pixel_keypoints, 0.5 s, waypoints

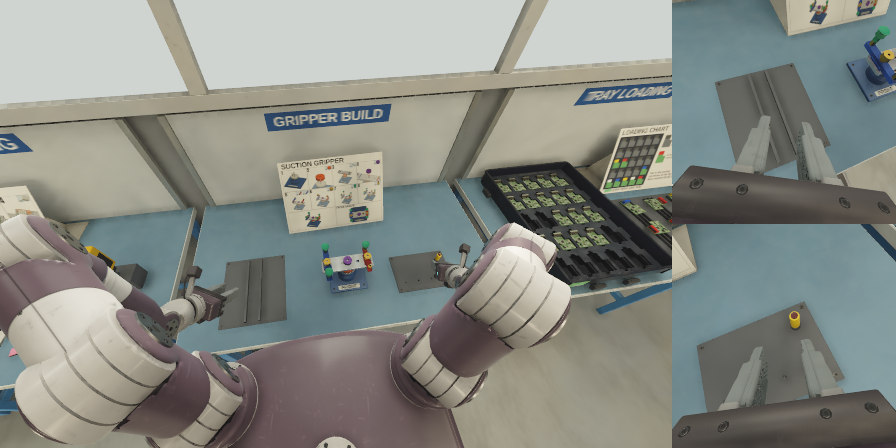R 375 148 897, 6 -8 100, 100 7 -5, 40. L -312 193 724, 22 -4 97, 94 28 -20, 32. Base. Camera 893, 0 -60 -80

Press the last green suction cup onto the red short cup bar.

R624581510604564510621568506 L360621500 B500500500
